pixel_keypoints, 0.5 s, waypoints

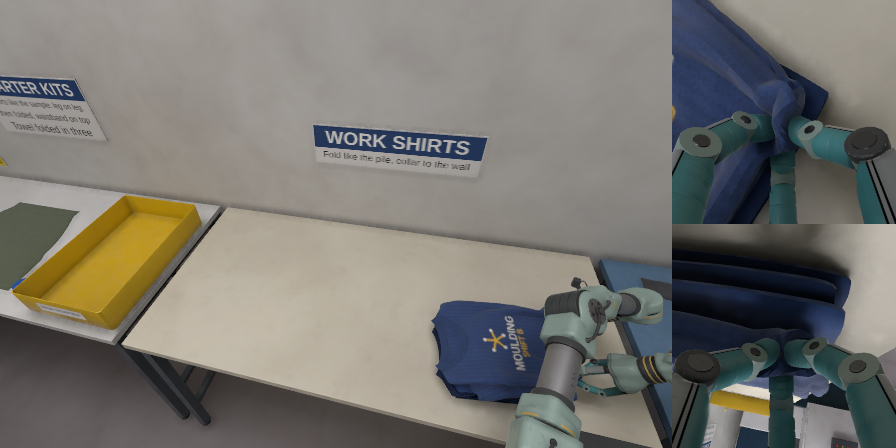R 650 413 921, -53 44 72, -55 47 -69, 6, tips 0 -12 146, 7 4 146, -12 4 146. L 670 291 1061, -40 36 84, 60 -60 54, 5, tips 0 9 146, 11 -7 146, -8 -6 145. Base. Camera 1045, -4 -75 -66

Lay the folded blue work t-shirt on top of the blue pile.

R790724516739725516739741510t500519489i477487483m523488484 L752636511715637513713649509t500483490i477514484m522513484 B500500500
